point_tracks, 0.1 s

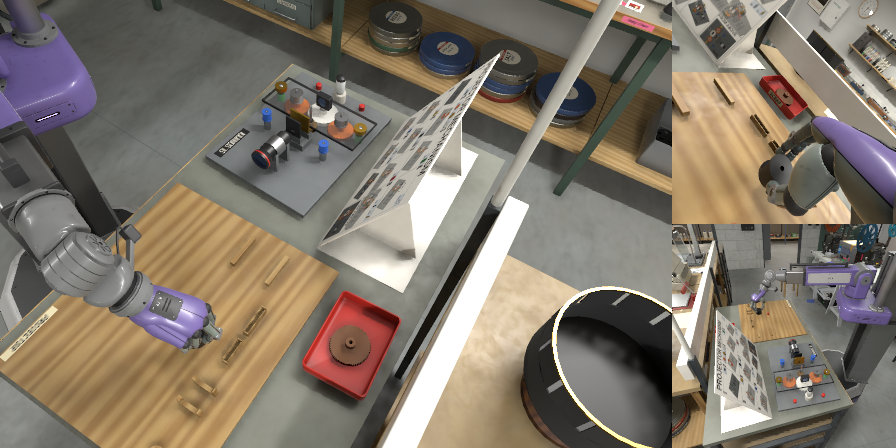R -231 173 796, -7 56 83, 98 19 -5, 34, tips 15 21 122, 24 70 123, 6 71 123, -8 29 67, -17 31 59. Base. Camera 842, 6 -56 -83
0: (178.3, 297.1, 0.696)
1: (177.1, 325.5, 0.797)
2: (209.1, 332.3, 0.794)
3: (0.015, 0.021, 0.122)
4: (0.024, 0.070, 0.123)
5: (0.006, 0.071, 0.123)
6: (-0.008, 0.029, 0.067)
7: (-0.017, 0.031, 0.059)
base: (0.000, 0.000, 0.000)

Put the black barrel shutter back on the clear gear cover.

0: (177.0, 286.2, 0.681)
1: (180.6, 317.6, 0.781)
2: (203.8, 322.5, 0.779)
3: (0.016, 0.035, 0.119)
4: (0.023, 0.062, 0.122)
5: (0.006, 0.063, 0.120)
6: (-0.008, 0.029, 0.065)
7: (-0.016, 0.031, 0.058)
